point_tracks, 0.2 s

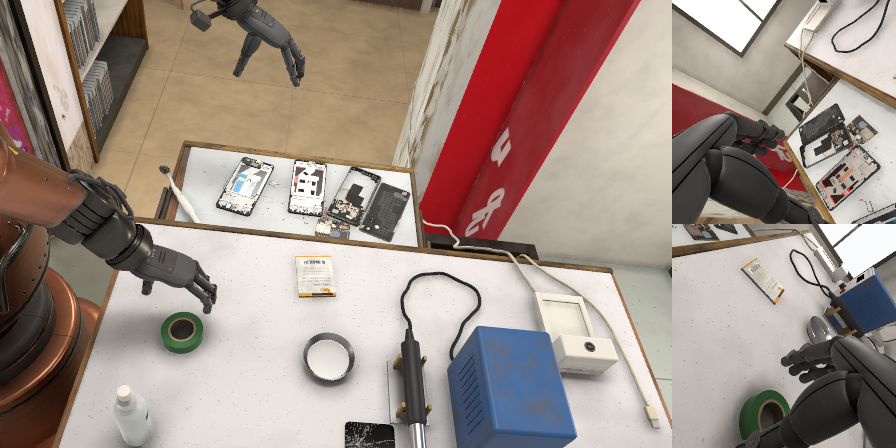R -236 103 802, -15 64 75, 99 12 10, 79, tips 13 -7 104, 18 84 105, 4 84 106, -11 85 102. L -116 -250 904, -15 65 75, -99 -11 -11, 81, tips 13 10 103, 18 -89 104, 3 -89 105, -11 -90 102. Camera 836, 15 -65 -75
0: (171.3, 242.6, 0.712)
1: (143.8, 288.3, 0.797)
2: (210.7, 295.4, 0.807)
3: (0.013, -0.007, 0.104)
4: (0.018, 0.084, 0.105)
5: (0.004, 0.084, 0.106)
6: (-0.011, 0.085, 0.102)
10: (270.8, 7.3, 0.814)
11: (236.4, 70.5, 0.899)
12: (296.1, 78.8, 0.909)
13: (0.013, 0.010, 0.103)
14: (0.018, -0.089, 0.104)
15: (0.003, -0.089, 0.105)
16: (-0.011, -0.090, 0.102)

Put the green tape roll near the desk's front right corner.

0: (171.7, 248.2, 0.711)
1: (143.4, 293.4, 0.796)
2: (211.8, 300.5, 0.806)
3: (0.013, -0.008, 0.104)
4: (0.018, 0.087, 0.105)
5: (0.004, 0.087, 0.105)
6: (-0.011, 0.087, 0.102)
